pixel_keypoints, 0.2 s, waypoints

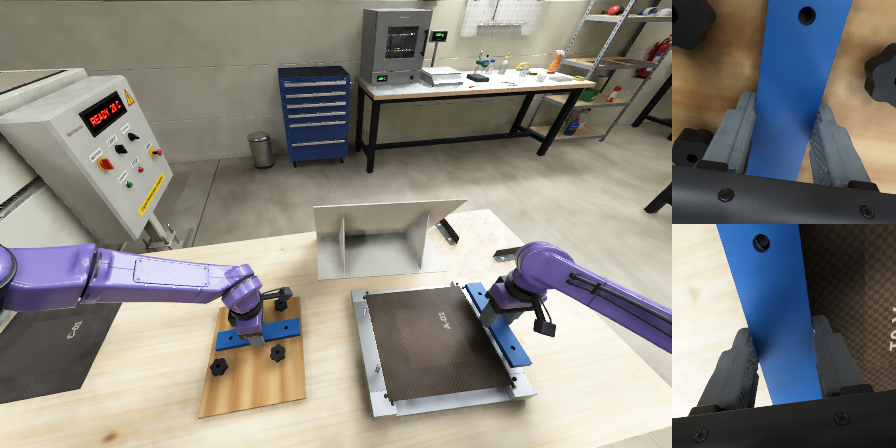R 390 231 615, 0 74 67, -99 7 -8, 44. L -200 281 654, 0 74 67, 19 66 -73, 43. Base. Camera 671, 0 -74 -67

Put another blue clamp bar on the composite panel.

R682597498668638498648640499 L412624497422675503423646492 B500500500
